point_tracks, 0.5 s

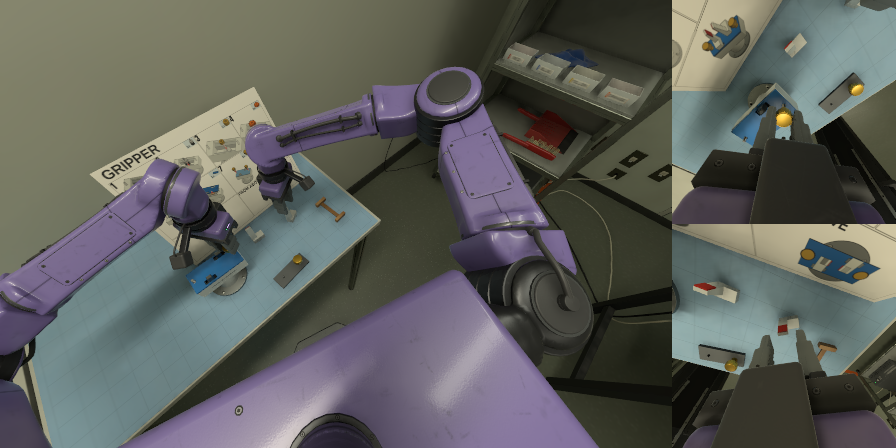R -144 -56 659, 0 50 86, 24 -84 49, 34. L -254 50 543, 0 50 87, 98 17 -10, 23. Camera 627, 0 -50 -87
0: (274.4, 173.9, 0.555)
1: (280.7, 210.9, 0.646)
2: (287.3, 195.5, 0.672)
10: (199.9, 217.9, 0.439)
11: (234.6, 246.3, 0.541)
12: (217.1, 242.9, 0.545)

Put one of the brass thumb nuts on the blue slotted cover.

10: (202.1, 220.4, 0.447)
11: (231.3, 247.0, 0.550)
12: (223.4, 245.5, 0.552)
